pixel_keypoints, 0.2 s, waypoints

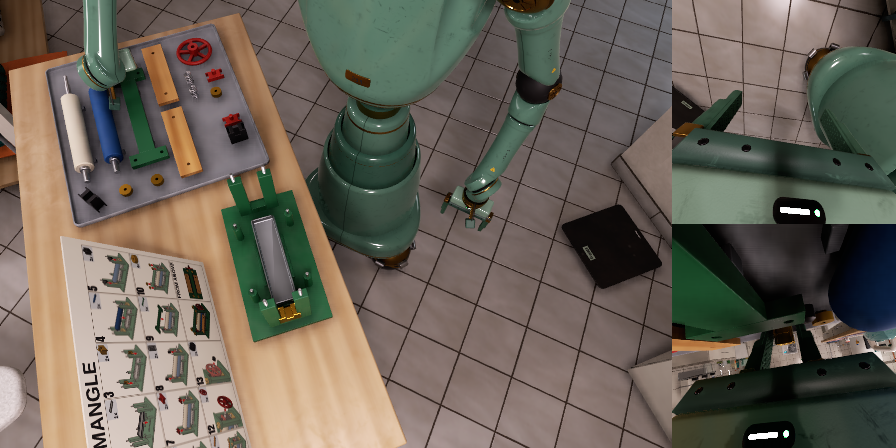R -556 -408 1153, -29 -39 88, -93 33 -16, 33. L 380 -18 1379, -1 42 91, -88 -44 20, 110. Base. Camera 1765, 1 -42 -91

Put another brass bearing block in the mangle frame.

R273262500283256498276258502 L635462500605476500644504500 B500500500
